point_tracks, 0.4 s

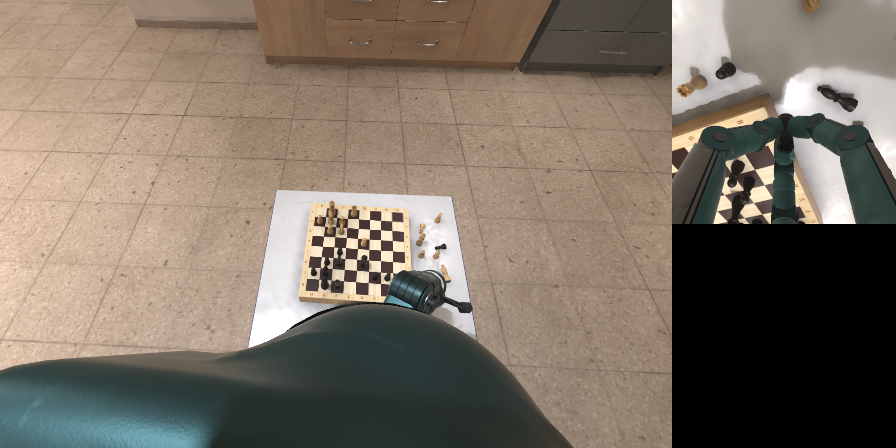R 190 206 776, 0 51 86, -81 50 -30, 6, tips 0 -10 152, 11 6 152, -10 6 152. Camera 1264, 0 -52 -86
0: (422.8, 289.5, 0.673)
1: (414.9, 302.3, 0.780)
2: (407.1, 308.4, 0.772)
3: (0.000, -0.010, 0.152)
4: (0.011, 0.006, 0.152)
5: (-0.010, 0.006, 0.152)

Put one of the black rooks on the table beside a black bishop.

0: (426.8, 311.8, 0.692)
1: (417.9, 322.3, 0.798)
2: (411.9, 326.7, 0.792)
3: (0.000, -0.003, 0.148)
4: (0.001, 0.000, 0.147)
5: (-0.001, 0.001, 0.147)
